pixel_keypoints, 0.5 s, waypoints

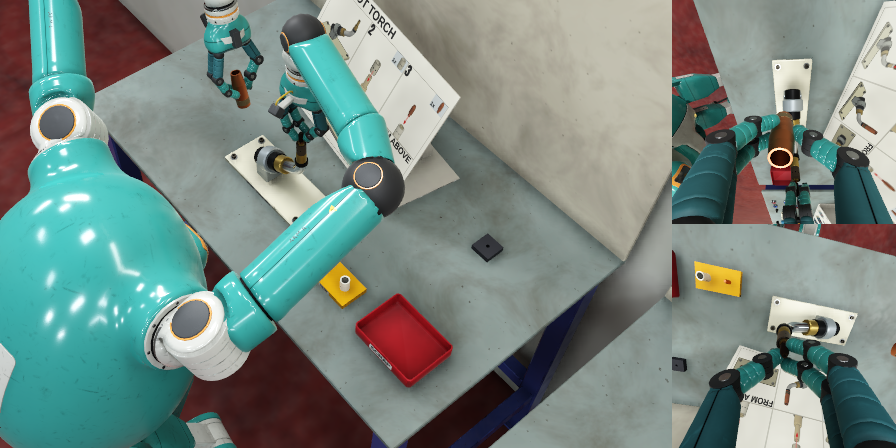R -59 -167 1613, -3 58 81, -81 -49 33, 0, tips 0 -9 145, 12 10 147, -12 3 145. L -183 -262 1671, 12 74 66, 82 -45 35, 13, tips 0 16 145, 12 -13 146, -12 -16 146. Base. Camera 2233, 2 -58 -81

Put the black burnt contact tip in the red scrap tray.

R464293500471362503458363497t500506498i500491497m500500500 L390210500408290499399296501t500469482i500522490m500527487 B500500500
